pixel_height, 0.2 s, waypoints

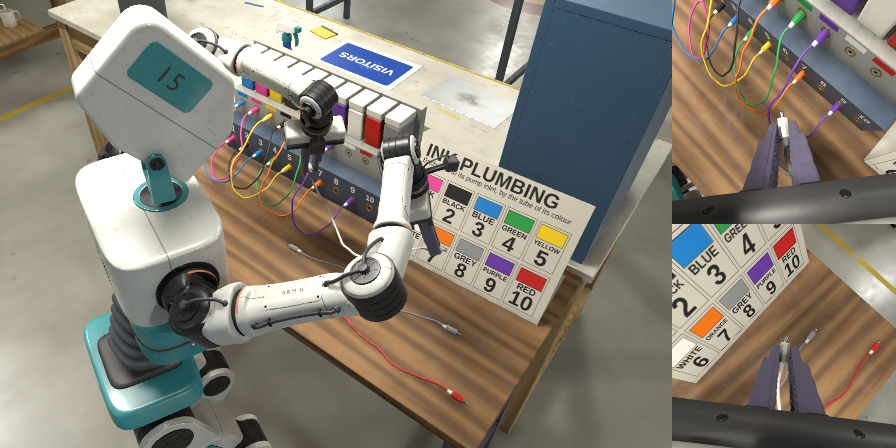R 238 871 864, 38 93 -2, -4 0 -100, 13. L -35 853 1108, -8 93 36, 97 0 23, 13. Base. Camera 1071, 2 69 73, 100 -3 0

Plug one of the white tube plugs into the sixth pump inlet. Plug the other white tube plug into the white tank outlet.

R420235210501486500487 L303158226500515500487 B500500500
